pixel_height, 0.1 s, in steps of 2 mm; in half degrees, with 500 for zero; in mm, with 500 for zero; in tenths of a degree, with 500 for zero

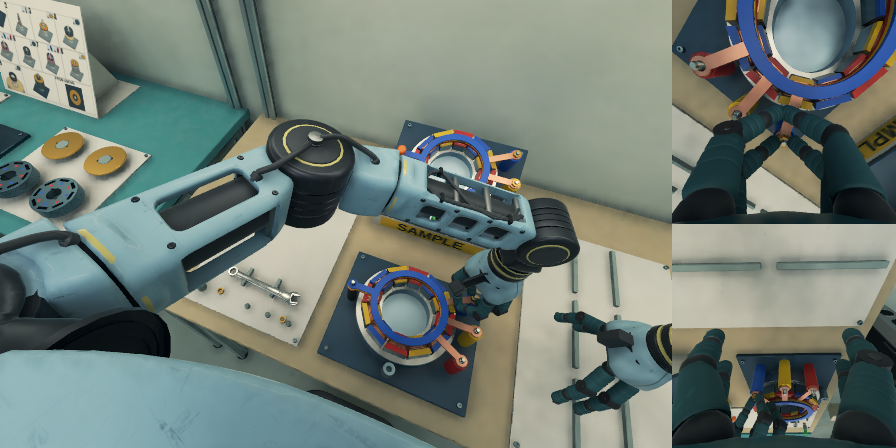R 378 543 97, -24 97 10, -38 0 -92, 112, tips 19 -66 132, 19 66 131, -19 66 131, -19 -66 131. L 241 557 203, -8 100 -3, -36 0 93, 0, tips 18 3 130, 19 -7 131, -19 -11 130, -19 12 131. Base. Camera 1530, 0 83 55, 100 0 0

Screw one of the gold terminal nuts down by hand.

R571359493t500500500i500500500m500500500r500499500 L466298486500510500500t500485492i500523486m500523488r500477488 B500500500
